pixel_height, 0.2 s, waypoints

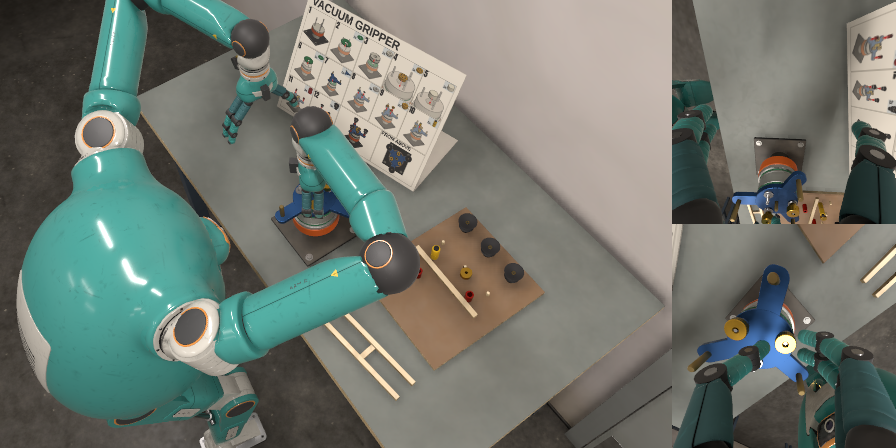R -47 1125 723, 0 100 0, -9 0 -100, 30, tips 0 -24 146, 12 23 147, -12 22 146. L -168 1120 931, -1 100 0, 82 1 57, 126, tips 0 84 140, 12 -83 141, -12 -83 141. Base. Camera 1284, 0 86 51, 100 0 0

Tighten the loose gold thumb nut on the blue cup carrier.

R315199158500402500501t500501500i500500500m500500500 L261118164500500500500t500501499i500501500m500500500 B500500500
